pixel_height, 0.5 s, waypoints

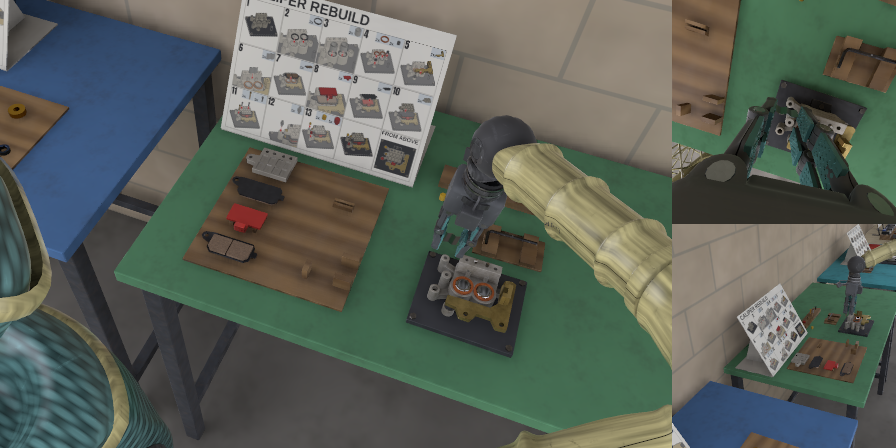R 250 844 652, -8 99 9, 94 11 -32, 29. Base. Camera 971, 5 78 62, 100 -7 0

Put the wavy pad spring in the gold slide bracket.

R486261119501500503493 B500500499
